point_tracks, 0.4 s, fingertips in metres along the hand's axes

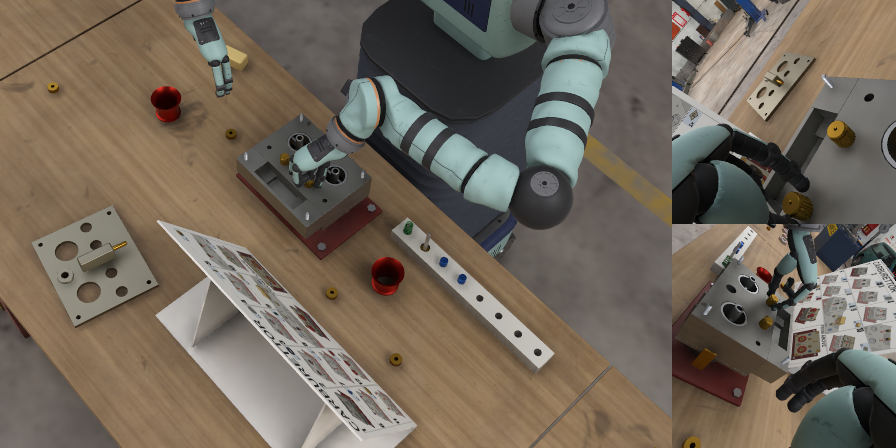R -202 -254 1501, -5 50 86, 38 81 -45, 54, tips 13 6 105, 18 73 105, 3 72 105. L -45 -73 1464, -6 50 86, 90 -34 26, 3, tips 2 -28 104, 24 -49 105, 6 -38 58. Base. Camera 2143, 6 -50 -86
0: (211.9, 25.4, 1.397)
1: (209.9, 58.6, 1.517)
2: (223.7, 90.4, 1.484)
3 thumb: (0.013, 0.006, 0.105)
4 index: (0.018, 0.073, 0.105)
5 middle: (0.003, 0.072, 0.105)
10: (310.4, 137.0, 1.361)
11: (314.0, 177.1, 1.467)
12: (301.6, 181.5, 1.461)
13 thumb: (0.002, -0.028, 0.104)
14 index: (0.024, -0.049, 0.105)
15 middle: (0.006, -0.038, 0.058)
base: (0.000, 0.000, 0.000)

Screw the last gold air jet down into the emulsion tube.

0: (212.1, 25.2, 1.397)
1: (209.9, 58.4, 1.517)
2: (223.8, 90.3, 1.484)
10: (310.5, 136.8, 1.361)
11: (315.3, 176.5, 1.468)
12: (300.5, 181.7, 1.461)
13 thumb: (0.014, -0.027, 0.104)
14 index: (0.013, -0.050, 0.105)
15 middle: (0.006, -0.038, 0.057)
